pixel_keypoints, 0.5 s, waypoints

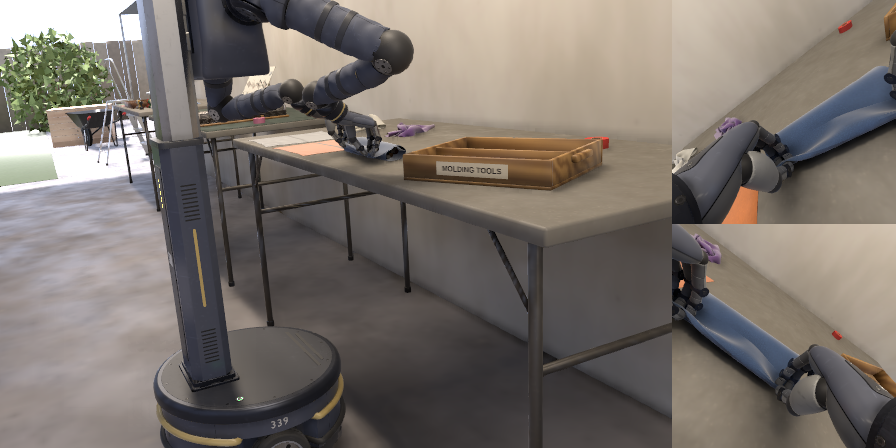R 82 -197 1771, 24 89 38, 88 -36 30, 0, tips 16 45 122, 21 56 125, 4 55 124, -12 52 121, -28 54 109. L 25 -242 1947, 29 92 26, -88 37 -30, 0, tips 17 -43 122, 21 -57 125, 4 -55 124, -12 -52 122, -28 -54 109. Base. Camera 1086, -8 -97 -25

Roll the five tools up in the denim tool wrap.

R520332502526397501534392503t501509496i500492497m500499500r500501500l500501500 L496325501t501490496i499509497m500502499r500499500l500499500 B500500500
